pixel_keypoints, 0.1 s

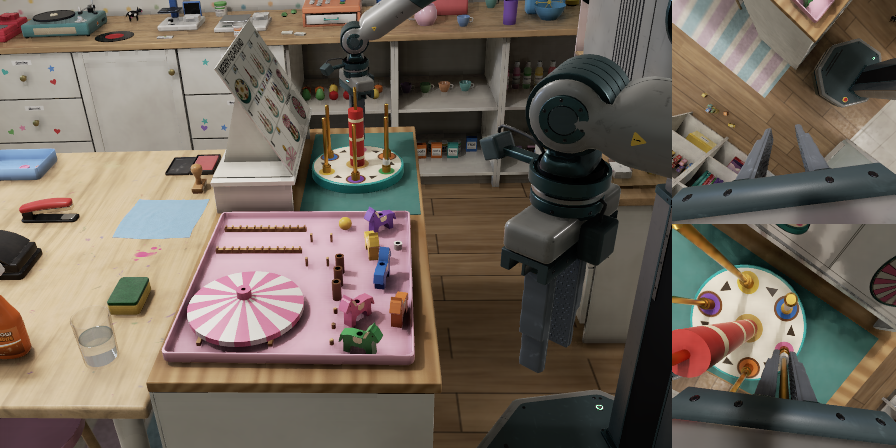R 59 -242 1866, 5 86 50, -35 -46 82, 17. L 215 123 711, 5 86 50, 71 -39 59, 42. Base. Camera 1570, -5 -86 -50

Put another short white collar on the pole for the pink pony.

R520308503523373507520369500 L721530500723656500692700500 B500500500
